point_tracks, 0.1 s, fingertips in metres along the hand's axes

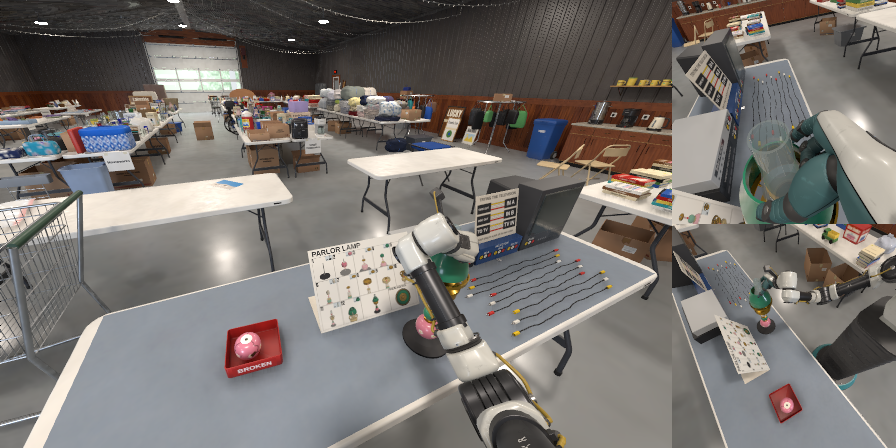R 320 64 723, 3 29 96, 100 2 -3, 52, tips 16 1 125, 14 92 126, 6 45 63, -10 43 56, -22 41 51. Base. Camera 1530, 0 -88 -47
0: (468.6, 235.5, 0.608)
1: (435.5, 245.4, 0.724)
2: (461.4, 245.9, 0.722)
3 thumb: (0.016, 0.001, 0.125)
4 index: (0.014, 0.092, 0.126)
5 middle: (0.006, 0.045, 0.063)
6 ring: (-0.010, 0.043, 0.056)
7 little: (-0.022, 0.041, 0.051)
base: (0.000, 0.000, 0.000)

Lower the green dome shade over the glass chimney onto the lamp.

0: (469.3, 237.3, 0.604)
1: (438.4, 246.0, 0.721)
2: (459.1, 246.4, 0.719)
3 thumb: (0.016, 0.023, 0.125)
4 index: (0.016, 0.072, 0.127)
6 ring: (-0.011, 0.042, 0.056)
7 little: (-0.021, 0.041, 0.052)
